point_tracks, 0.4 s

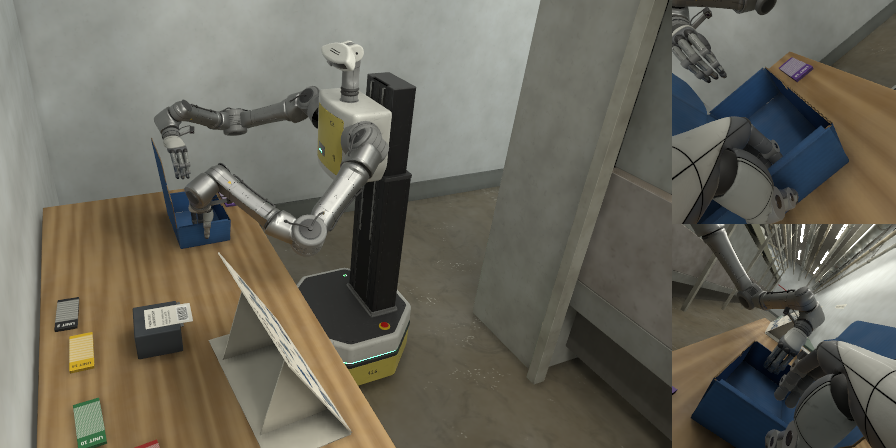R -550 -179 2019, 12 98 15, 39 9 -92, 33, tips 15 26 134, 25 76 135, 7 76 135, -11 76 131. L -427 33 1834, -3 89 46, 34 44 -83, 3, tips 18 -44 132, 24 -64 135, 6 -63 133, -11 -62 131. Base. Camera 1009, 5 -86 -50
0: (177.9, 140.4, 2.001)
1: (182.1, 173.6, 2.043)
2: (184.2, 173.7, 1.994)
3: (0.015, 0.026, 0.134)
4: (0.025, 0.076, 0.135)
5: (0.007, 0.076, 0.135)
6: (-0.011, 0.076, 0.131)
10: (202.3, 199.8, 1.779)
11: (205.6, 234.5, 1.824)
12: (204.6, 231.3, 1.844)
13: (0.018, -0.044, 0.132)
14: (0.024, -0.064, 0.135)
15: (0.006, -0.063, 0.133)
16: (-0.011, -0.062, 0.131)
base: (0.000, 0.000, 0.000)

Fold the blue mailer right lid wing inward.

0: (170.7, 137.7, 2.049)
1: (176.0, 171.1, 2.065)
2: (177.3, 167.7, 2.015)
10: (202.6, 202.4, 1.784)
11: (206.1, 236.8, 1.830)
12: (205.2, 234.1, 1.847)
13: (0.021, -0.072, 0.118)
14: (0.022, -0.047, 0.128)
15: (0.006, -0.057, 0.131)
16: (-0.011, -0.060, 0.130)
